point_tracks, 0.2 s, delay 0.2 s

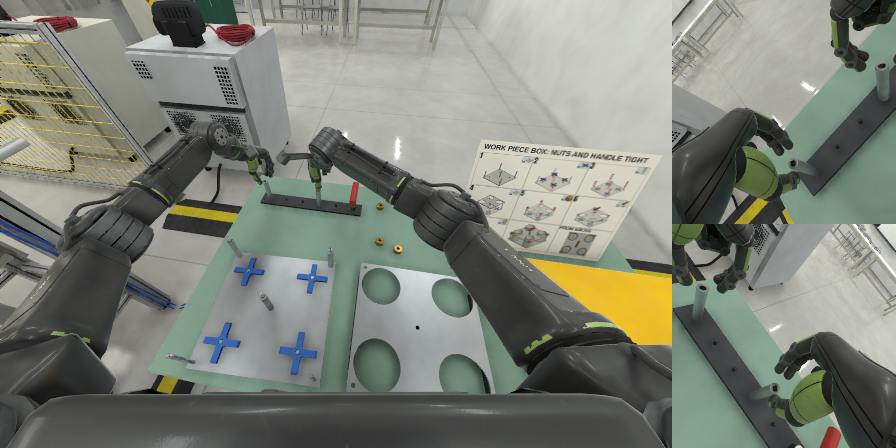R -61 -131 716, -1 62 79, -24 -77 60, 27, tips 15 26 124, 24 68 125, 6 69 125, -10 40 66, -21 39 60. L -237 -154 737, 1 62 78, -45 70 -55, 28, tips 14 -26 125, 23 -69 126, 6 -68 125, -10 -40 66, -21 -39 59. Base. Head 0 52. Camera 590, 0 -62 -79
0: (313.3, 149.2, 0.622)
1: (317.4, 187.0, 0.702)
2: (314.6, 177.3, 0.730)
3: (0.015, 0.026, 0.124)
4: (0.024, 0.068, 0.125)
5: (0.006, 0.069, 0.125)
6: (-0.010, 0.040, 0.066)
7: (-0.021, 0.039, 0.060)
10: (252.1, 143.1, 0.643)
11: (258.4, 180.4, 0.723)
12: (267.5, 171.9, 0.750)
13: (0.014, -0.026, 0.125)
14: (0.023, -0.069, 0.126)
15: (0.006, -0.068, 0.125)
16: (-0.010, -0.040, 0.066)
17: (-0.021, -0.039, 0.059)
base: (0.000, 0.000, 0.000)
head: (-0.001, 0.902)

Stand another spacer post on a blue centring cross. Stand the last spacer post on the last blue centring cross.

0: (314.7, 156.8, 0.643)
1: (318.1, 192.9, 0.722)
2: (315.5, 183.3, 0.751)
10: (254.9, 151.1, 0.661)
11: (260.5, 186.5, 0.742)
12: (269.3, 178.0, 0.768)
13: (0.015, -0.026, 0.125)
